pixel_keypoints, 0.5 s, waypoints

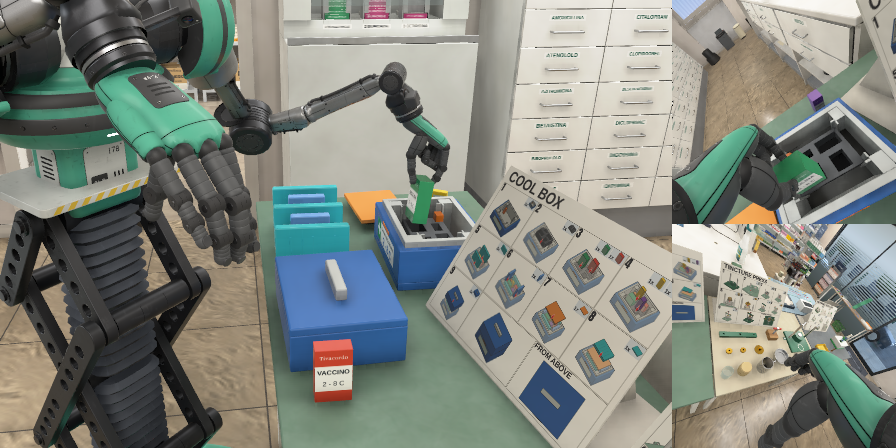R -123 0 553, 0 91 41, 81 24 -53, 96, tips 15 -12 123, 21 106 124, 4 106 125, -13 107 122, -28 104 102. L 186 -94 1331, -17 94 30, -97 -12 -19, 15, tips 16 -25 124, 15 -65 125, 7 -45 63, -10 -43 56, -22 -42 51. Base. Camera 630, 1 -91 -41

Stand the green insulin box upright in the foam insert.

R346295500317476500408524500 L601355504583437503592439501t502472490i505527488r500500500l500500500
